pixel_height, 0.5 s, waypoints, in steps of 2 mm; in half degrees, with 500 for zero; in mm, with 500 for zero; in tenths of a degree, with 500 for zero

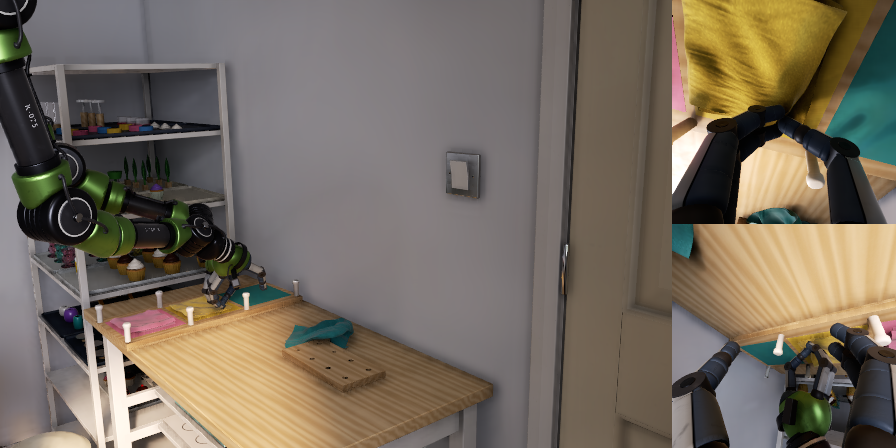R -250 504 1560, 4 85 52, -95 20 -25, 100, tips 0 -59 146, 12 58 147, -12 58 147. L -315 567 1666, -5 100 -5, 66 7 75, 0, tips 0 3 138, 12 -8 143, -12 -7 142. Base. Camera 1383, -1 21 98, 100 3 0

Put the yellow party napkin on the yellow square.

R239291439500500500501t500500500i500500500m500501500 L221302408500509500504t500508507i500498503m500497503 B500500500
